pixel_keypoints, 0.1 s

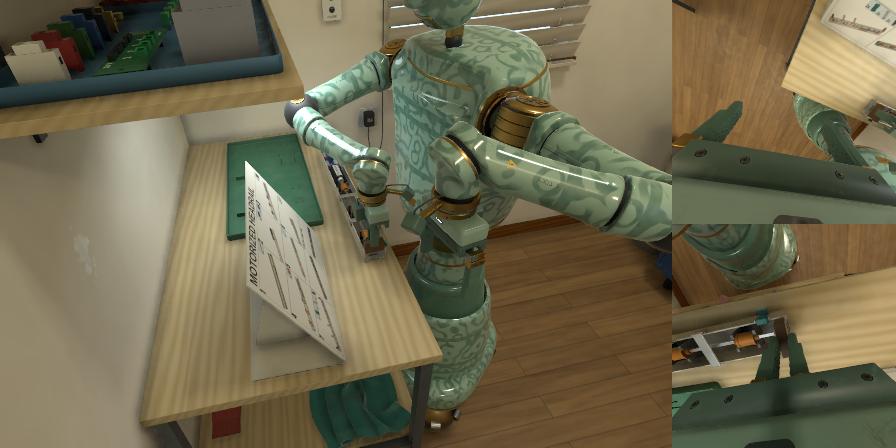R 94 38 1034, 7 79 61, 23 58 -78, 13. L 184 72 685, 6 79 61, -37 -55 75, 110. Base. Camera 735, -6 -79 -61

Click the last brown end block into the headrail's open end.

R535465503535519498537527508 L616475500 B500500500
